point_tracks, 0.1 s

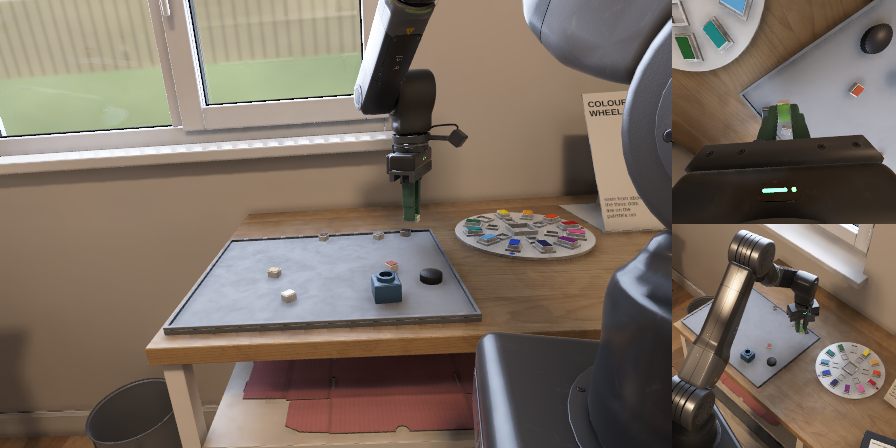R 148 -23 771, 7 94 33, -48 32 -82, 18. Base. Camera 312, -7 -94 -32
0: (410.2, 149.7, 0.732)
1: (413.9, 208.4, 0.787)
2: (407.6, 214.2, 0.756)
base: (0.000, 0.000, 0.000)

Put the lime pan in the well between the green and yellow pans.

0: (421.0, 147.8, 0.744)
1: (420.8, 206.0, 0.799)
2: (421.1, 211.0, 0.768)
